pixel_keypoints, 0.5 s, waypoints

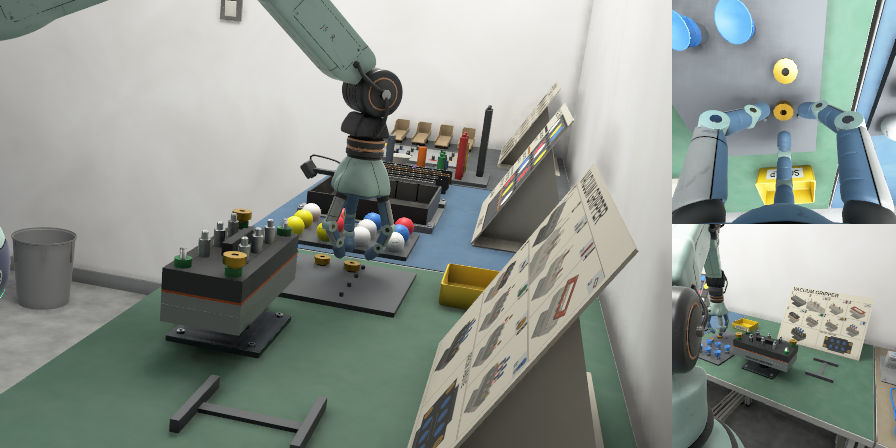R 28 38 1322, -11 96 24, 75 -8 65, 38, tips 0 -27 146, 23 14 146, -23 14 147. Base. Camera 401, 10 -96 -24

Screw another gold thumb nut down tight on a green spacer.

R525436501504547502527542499t500504500i496498500m504497500
